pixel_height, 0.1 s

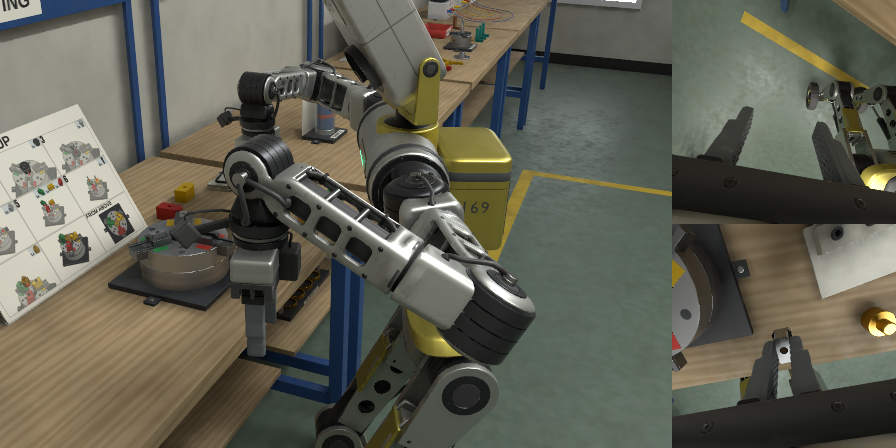R -143 592 1417, 0 100 1, 35 -1 94, 14. L -78 504 768, 0 100 0, 10 0 100, 62. Base. Camera 725, 1 43 90, 100 -2 0

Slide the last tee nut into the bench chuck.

R253194141499501500486 L261328222500500500500 B500500500
